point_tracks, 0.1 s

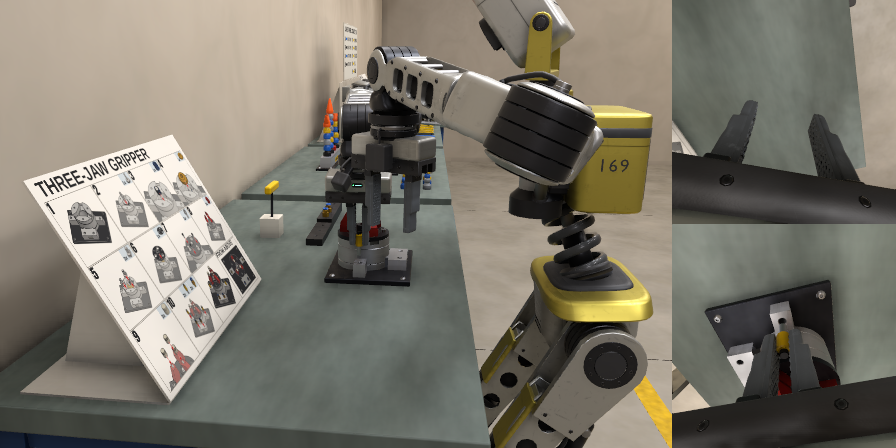R 42 24 1123, 2 92 39, -99 -3 14, 11. L 79 -5 897, 0 96 26, 79 16 -60, 50. Base. Camera 1257, 0 -97 -26
0: (357.6, 172.3, 1.076)
1: (367.0, 236.5, 1.121)
2: (349.5, 235.9, 1.125)
10: (392.3, 135.0, 0.865)
11: (411.6, 223.1, 0.876)
12: (370.5, 215.4, 0.918)
base: (0.000, 0.000, 0.000)

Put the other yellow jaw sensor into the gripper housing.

0: (358.4, 174.3, 1.079)
1: (364.7, 238.2, 1.125)
2: (353.4, 237.8, 1.127)
10: (392.2, 135.1, 0.865)
11: (411.6, 223.2, 0.876)
12: (370.3, 215.5, 0.918)
